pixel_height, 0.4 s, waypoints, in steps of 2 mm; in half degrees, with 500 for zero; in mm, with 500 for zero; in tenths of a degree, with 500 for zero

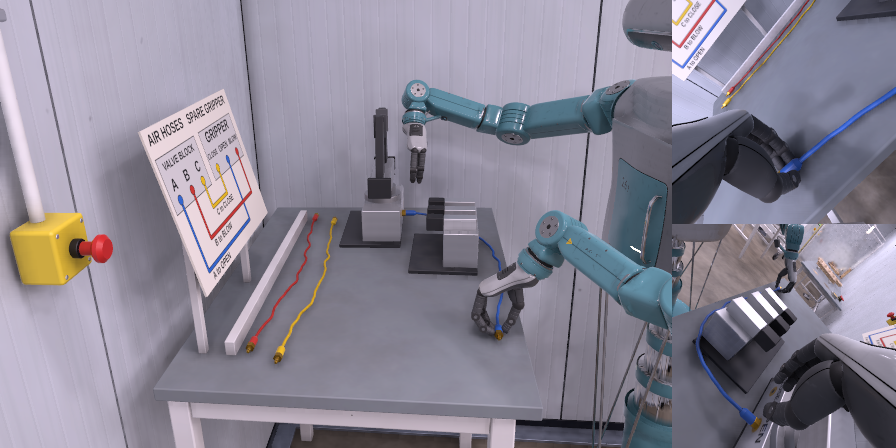R 193 483 1582, -5 100 1, -13 0 -99, 26, tips 15 26 125, 21 67 126, 4 67 125. L 280 622 1025, 2 100 -6, 98 -4 -21, 10, tips 16 -36 122, 21 -61 124, 4 -62 124. Base. Camera 1520, -2 36 93, 100 5 0

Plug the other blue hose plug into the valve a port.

R416175518t500500500i500500500m500500500 L499305467503509507490t501492497i500506498m500502499
